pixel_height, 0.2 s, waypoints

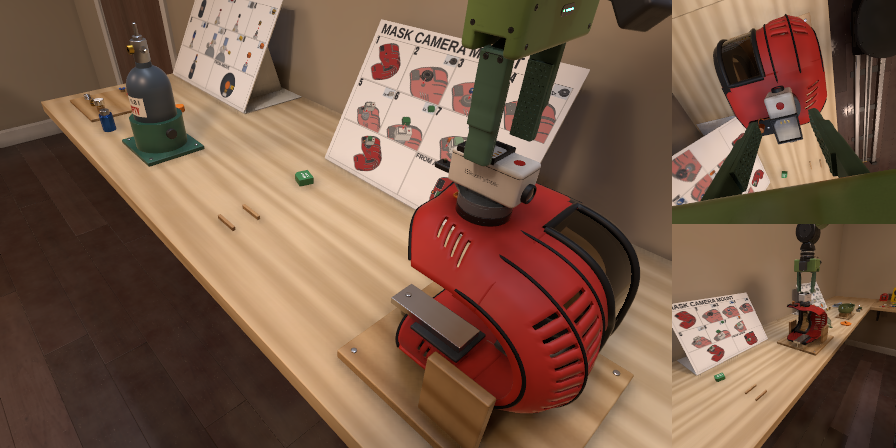R 149 176 364, 0 100 1, -75 0 -66, 62. Camera 462, 0 59 81, 100 -1 0

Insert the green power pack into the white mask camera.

R500129298500499500500
